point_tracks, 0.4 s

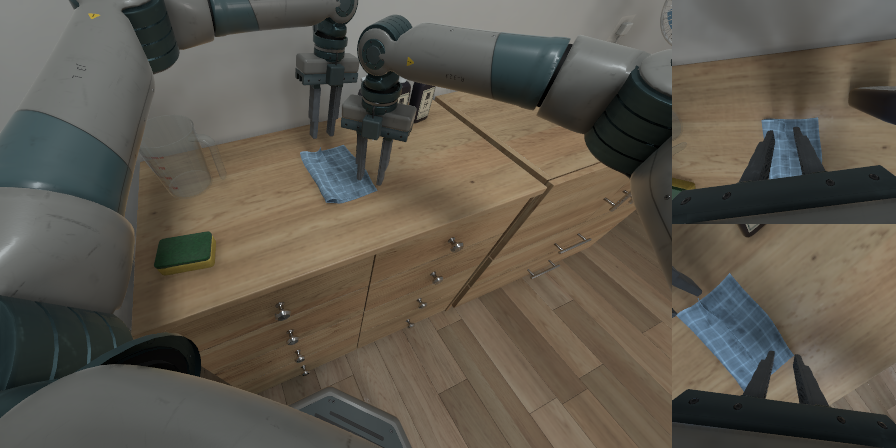R 78 -109 628, 0 63 77, 92 30 -25, 35. L -34 -231 691, -12 70 70, 88 -25 40, 35. Camera 456, 0 -63 -77
0: (375.4, 126.9, 0.536)
1: (358.1, 171.7, 0.635)
2: (381.3, 177.9, 0.622)
10: (325.8, 78.4, 0.607)
11: (331.0, 128.7, 0.702)
12: (311.0, 131.3, 0.680)

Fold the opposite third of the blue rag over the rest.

0: (375.5, 126.9, 0.535)
1: (358.1, 171.6, 0.635)
2: (381.3, 177.9, 0.622)
10: (326.8, 78.3, 0.619)
11: (337.7, 126.8, 0.713)
12: (321.8, 133.9, 0.686)
